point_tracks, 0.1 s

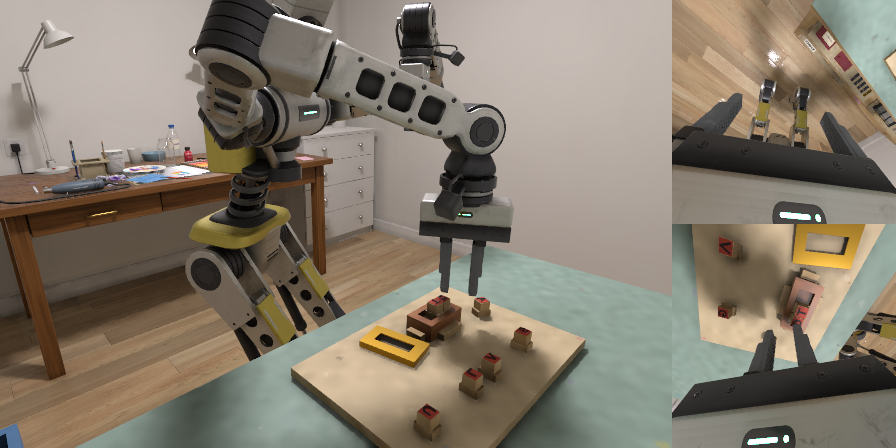R 170 82 566, 1 95 31, -95 -8 29, 26. L 173 -224 911, 1 95 31, -33 30 -90, 110. Base. Camera 329, -1 -95 -31
0: (465.1, 198.4, 0.529)
1: (475.4, 284.7, 0.559)
2: (440.9, 280.7, 0.573)
10: (415.1, 64.4, 0.874)
11: (407.8, 124.5, 0.853)
12: (417.0, 120.1, 0.969)
base: (0.000, 0.000, 0.000)

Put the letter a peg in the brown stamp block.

0: (486.1, 198.9, 0.542)
1: (493.4, 280.4, 0.580)
2: (462.1, 282.2, 0.576)
10: (415.1, 64.6, 0.874)
11: (407.7, 124.7, 0.853)
12: (416.9, 120.2, 0.969)
